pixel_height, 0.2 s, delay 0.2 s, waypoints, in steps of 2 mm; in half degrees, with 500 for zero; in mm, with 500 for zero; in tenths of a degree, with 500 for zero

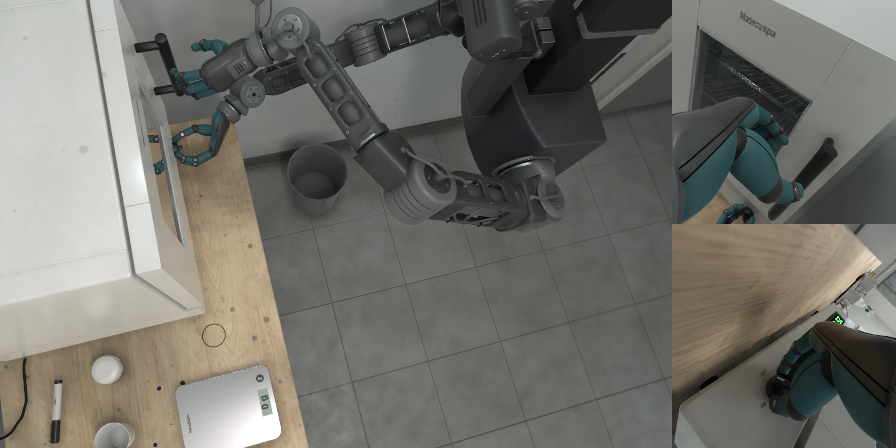R -261 1264 535, -97 0 -25, 23 36 -90, 27, tips 15 27 124, 21 68 126, 4 69 125, -12 65 122. L -186 910 560, -75 53 39, 46 0 89, 52, tips 15 -13 124, 21 -80 125, 4 -81 125, -12 -81 121. Base. Camera 2235, 10 96 26, 99 -10 0

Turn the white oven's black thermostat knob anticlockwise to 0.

R178147485542500510486t501518495i499487497m500495499r500500500 L187060663t499501500i500499500r500500500 B500500500
